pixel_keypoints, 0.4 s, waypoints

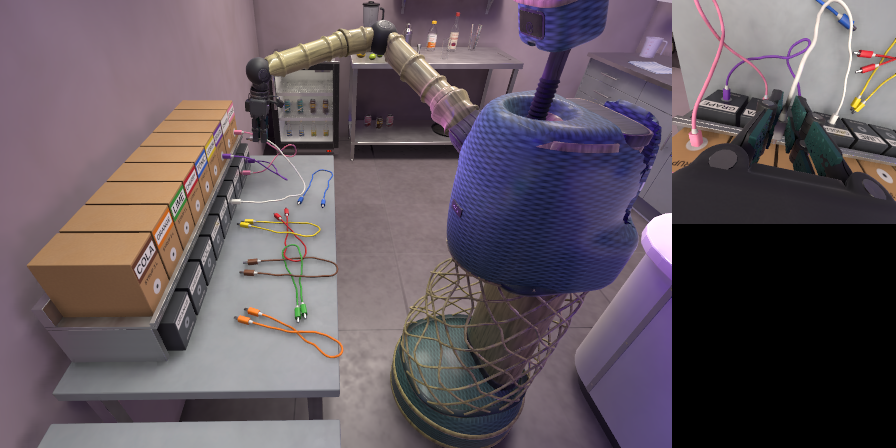R -282 -327 1340, -11 79 60, -3 60 -80, 15. Base. Camera 1637, 1 -79 -61

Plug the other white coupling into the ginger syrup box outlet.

R413324543415368537414372546 B500500500
